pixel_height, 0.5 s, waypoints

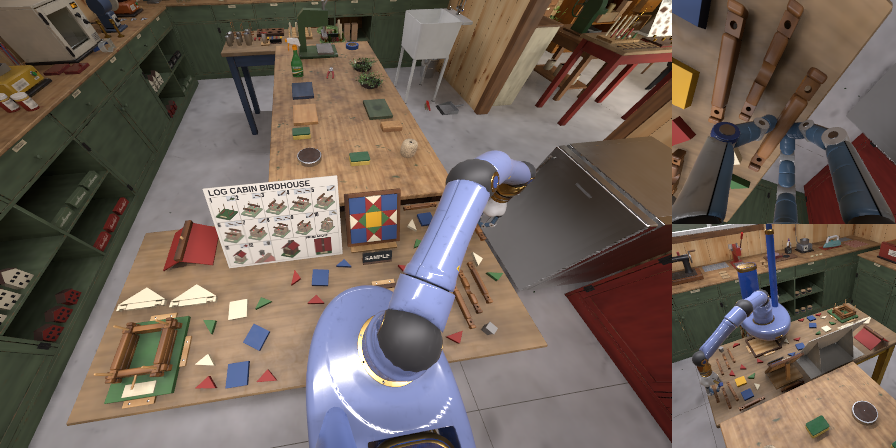R 543 714 504, 0 100 0, 99 0 13, 9, tips 0 -18 147, 5 9 143, -6 9 143. Base. Head -8 55. Camera 769, 0 82 57, 100 0 0

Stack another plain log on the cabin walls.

R475221056500500500491t500519490i488487490m512488490 B508561496 E500500
